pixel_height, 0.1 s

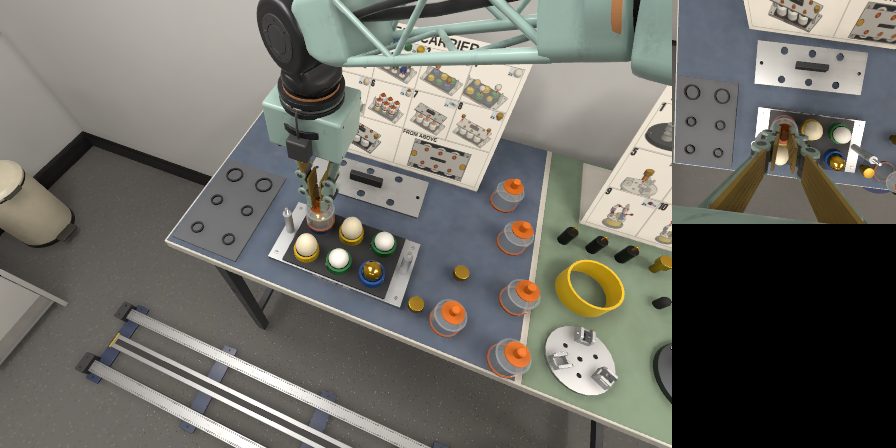R -34 565 402, 0 100 0, 92 0 -39, 15. Base. Camera 680, 0 86 52, 100 0 0

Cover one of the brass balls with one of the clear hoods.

R318197111500500500494
